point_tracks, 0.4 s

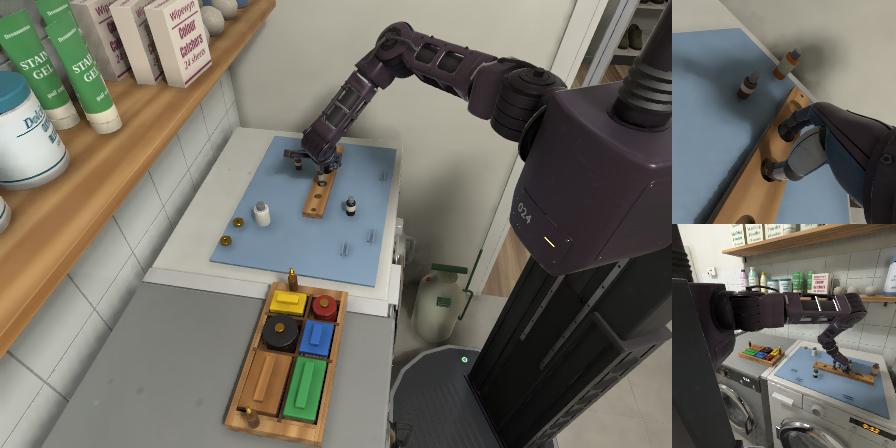R -32 -132 1134, 1 70 71, 20 -70 68, 43, tips 13 12 105, 19 67 105, 5 67 106, -8 33 55, -18 33 50. Base. Camera 1603, -1 -69 -72
0: (322.0, 138.5, 1.049)
1: (320.9, 182.4, 1.113)
2: (325.7, 168.3, 1.156)
3: (0.013, 0.012, 0.105)
4: (0.019, 0.067, 0.105)
5: (0.005, 0.067, 0.106)
6: (-0.008, 0.033, 0.055)
7: (-0.018, 0.033, 0.050)
base: (0.000, 0.000, 0.000)

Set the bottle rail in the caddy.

0: (322.1, 139.1, 1.050)
1: (321.1, 182.3, 1.116)
2: (325.6, 169.4, 1.155)
3: (0.013, 0.018, 0.105)
4: (0.020, 0.061, 0.105)
5: (0.005, 0.061, 0.105)
6: (-0.009, 0.033, 0.056)
